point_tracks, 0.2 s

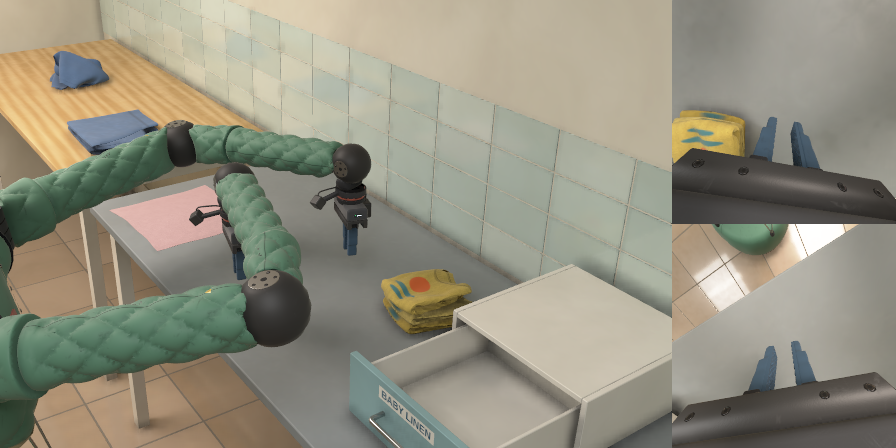R -210 102 1795, 0 89 45, -31 -43 85, 22. L 32 53 1901, -1 90 44, -28 -43 86, 21. Base. Camera 1020, 1 -89 -45
0: (236.0, 220.4, 1.741)
1: (240.9, 274.2, 1.777)
2: (236.9, 265.1, 1.813)
10: (349.7, 198.8, 1.848)
11: (346.3, 241.9, 1.919)
12: (351.5, 250.0, 1.884)
base: (0.000, 0.000, 0.000)

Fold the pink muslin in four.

0: (235.5, 220.0, 1.749)
1: (239.9, 273.6, 1.785)
2: (236.4, 264.4, 1.821)
10: (349.8, 198.9, 1.849)
11: (346.3, 242.1, 1.920)
12: (351.7, 250.2, 1.884)
